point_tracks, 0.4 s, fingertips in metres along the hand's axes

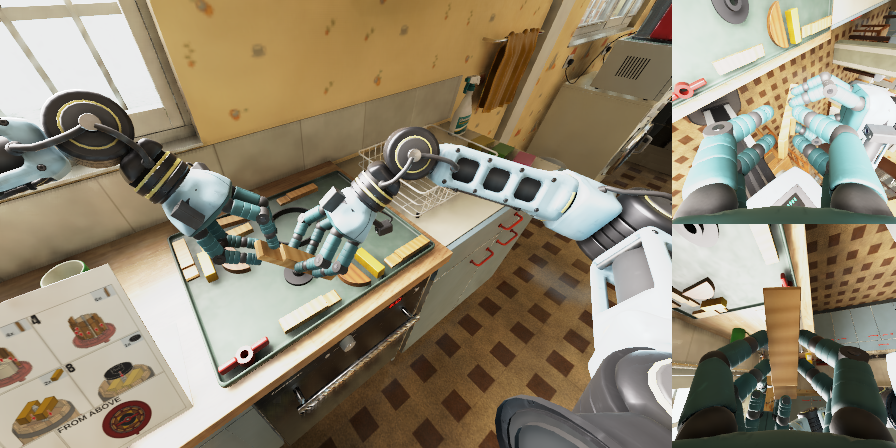R -47 55 427, -66 69 31, 34 64 -69, 25, tips 19 -21 130, 19 20 130, -19 21 130, -19 -21 130. L -110 26 396, 63 54 56, 74 -63 -22, 17, tips 19 15 131, 19 -18 131, -19 -18 131, -19 18 131. Base. Head -21 44. Camera 1496, 0 -72 -69
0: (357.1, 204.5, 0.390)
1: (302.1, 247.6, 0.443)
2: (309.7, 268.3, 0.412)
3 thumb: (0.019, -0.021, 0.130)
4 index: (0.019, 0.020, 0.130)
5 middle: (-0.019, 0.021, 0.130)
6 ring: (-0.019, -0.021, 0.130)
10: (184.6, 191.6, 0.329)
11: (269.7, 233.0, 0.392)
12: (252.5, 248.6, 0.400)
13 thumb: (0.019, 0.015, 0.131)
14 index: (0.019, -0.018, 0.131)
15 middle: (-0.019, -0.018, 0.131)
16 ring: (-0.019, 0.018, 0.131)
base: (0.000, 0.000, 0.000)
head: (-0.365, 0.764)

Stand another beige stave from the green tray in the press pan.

0: (357.2, 204.4, 0.391)
1: (303.5, 250.7, 0.438)
2: (308.5, 264.5, 0.417)
3 thumb: (0.019, 0.001, 0.121)
4 index: (0.019, -0.014, 0.112)
5 middle: (-0.019, -0.013, 0.112)
6 ring: (-0.019, 0.014, 0.111)
10: (184.8, 191.1, 0.329)
11: (266.1, 235.9, 0.393)
12: (256.2, 244.8, 0.398)
13 thumb: (0.019, 0.006, 0.131)
14 index: (0.019, -0.011, 0.131)
15 middle: (-0.019, -0.010, 0.131)
16 ring: (-0.019, 0.010, 0.131)
